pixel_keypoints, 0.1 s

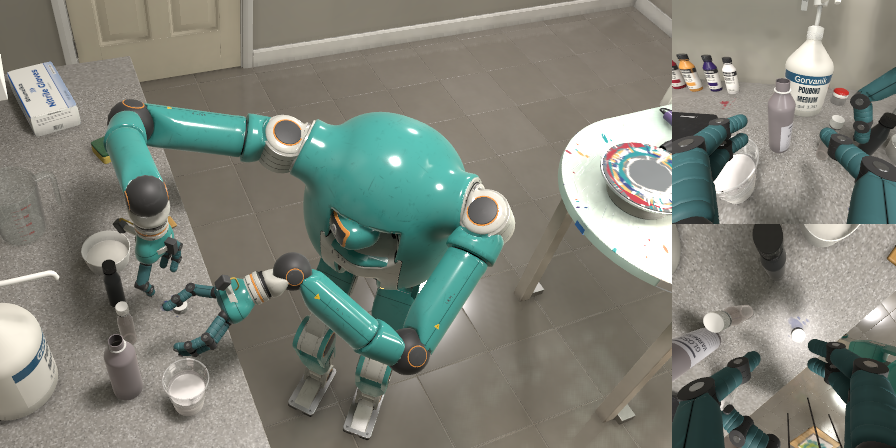R -349 104 1334, -10 65 75, 35 -68 64, 52, tips 0 -35 145, 12 34 146, -12 34 146. L -293 188 1246, -90 43 -8, -39 -73 57, 79, tips 0 49 146, 12 -48 147, -12 -48 147. Camera 1246, 10 -66 -75

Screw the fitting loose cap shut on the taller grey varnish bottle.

R325531523328610520333564523t500500500i500500500m500500500 L401608497334619498350687496t500501500i500500500m500500500
